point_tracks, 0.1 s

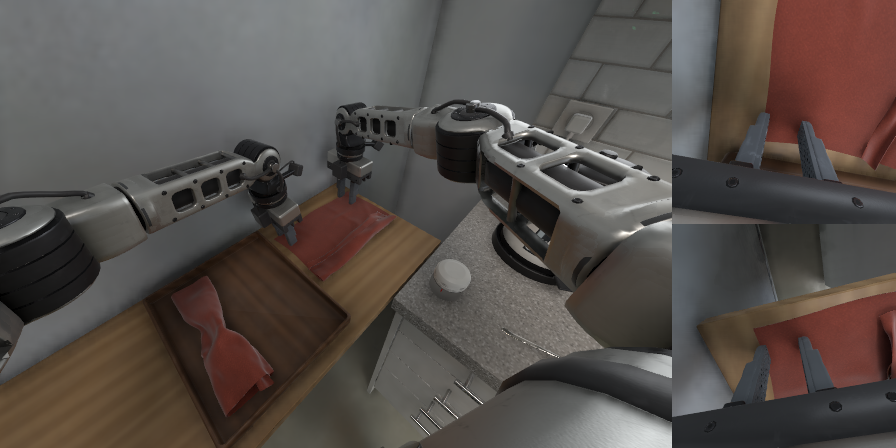R 30 -78 688, -3 73 68, 71 50 -50, 32. L -117 26 583, 8 64 76, 71 50 -50, 32. Base. Head -22 45. Camera 444, 0 -71 -71
0: (348.8, 155.0, 0.606)
1: (338.9, 190.8, 0.701)
2: (352.7, 199.1, 0.675)
10: (270.8, 197.0, 0.492)
11: (292.1, 239.8, 0.571)
12: (278.5, 228.4, 0.596)
base: (0.000, 0.000, 0.000)
head: (-0.384, 0.785)

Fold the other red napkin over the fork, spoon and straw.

0: (348.7, 156.1, 0.609)
1: (338.9, 191.6, 0.703)
2: (352.7, 199.9, 0.677)
10: (271.5, 198.2, 0.494)
11: (292.7, 240.7, 0.573)
12: (279.1, 229.3, 0.598)
head: (-0.383, 0.785)
